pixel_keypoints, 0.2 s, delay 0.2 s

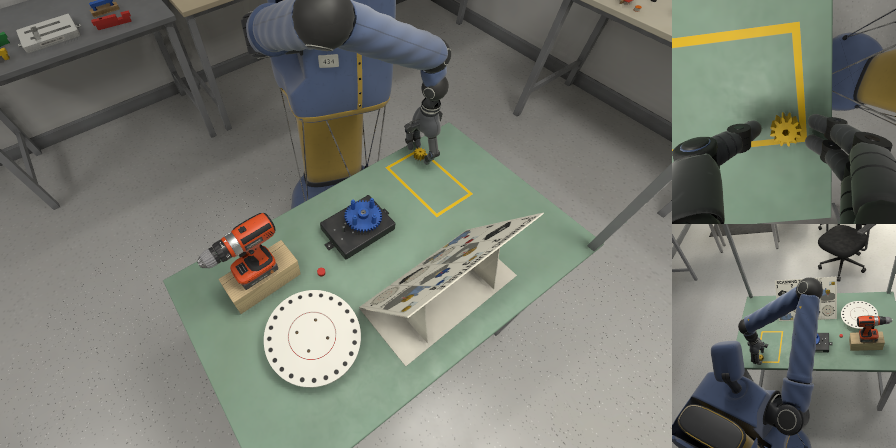R 296 -253 1324, 3 55 83, -41 -75 51, 60, tips 0 -42 177, 15 41 178, -15 41 179. Base. Camera 1853, -3 -55 -83

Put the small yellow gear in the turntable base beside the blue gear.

R589351500588401502578381498t500504500i500496500m500495500 B500500500
